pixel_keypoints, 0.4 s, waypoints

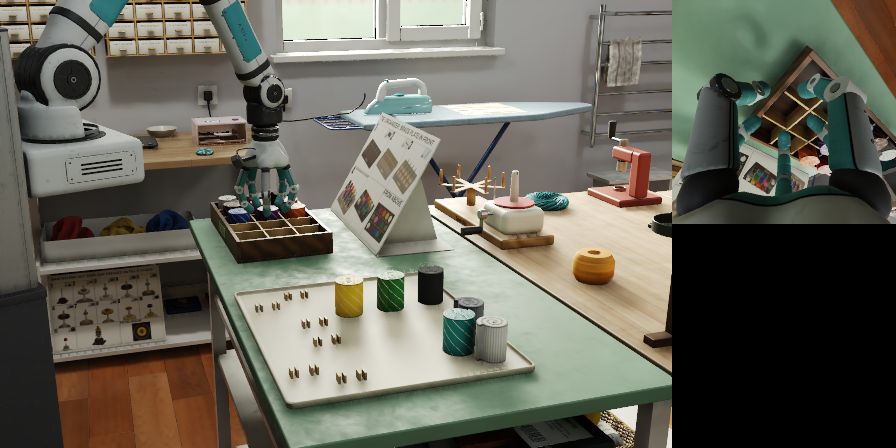R -153 -42 1795, 0 96 29, -6 -29 96, 62, tips 0 -39 147, 37 -12 147, 23 32 147, -23 32 147, -38 -12 147. Base. Camera 1396, -1 -96 -28

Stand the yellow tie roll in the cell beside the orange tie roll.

R458410426457504424461486431t500500500i500500500m500500500r500500501l500500500 B500500500
